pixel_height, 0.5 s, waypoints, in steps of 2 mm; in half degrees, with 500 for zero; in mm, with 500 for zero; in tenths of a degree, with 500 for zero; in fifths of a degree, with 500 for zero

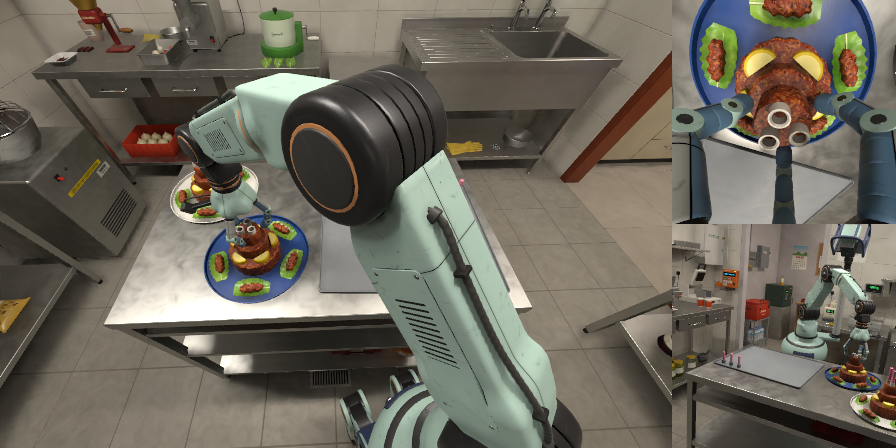R -220 512 392, 0 100 0, 12 0 99, 64, tips 0 -40 147, 35 20 147, -34 20 147. Base. Head -20 52. Camera 1497, 0 78 62, 100 0 0

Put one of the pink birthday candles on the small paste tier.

R242218510500500500501t500500500i500500500m500500500 B500501500
